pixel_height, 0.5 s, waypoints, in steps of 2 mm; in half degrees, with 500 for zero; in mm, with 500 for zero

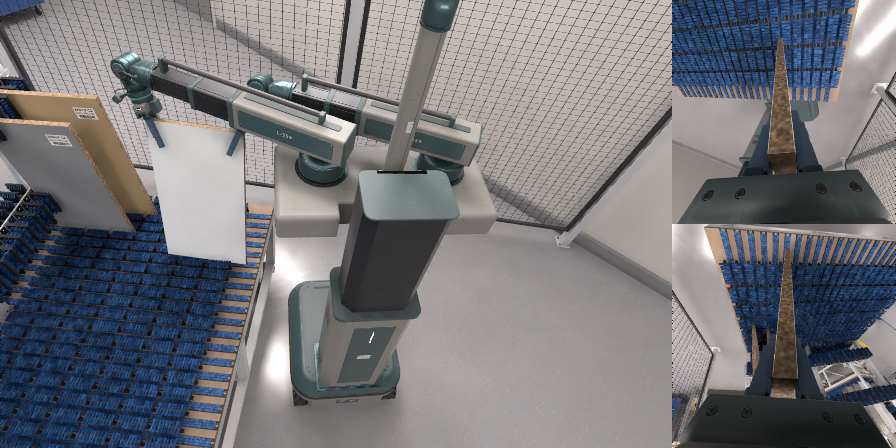R -229 967 1017, -39 91 -16, -12 -22 -97, 19. L -447 974 1038, 27 93 -24, 10 22 97, 19. Camera 2076, 8 79 61, 99 -10 0

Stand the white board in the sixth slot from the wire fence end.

R231149553500501501481 L162141549498501501481
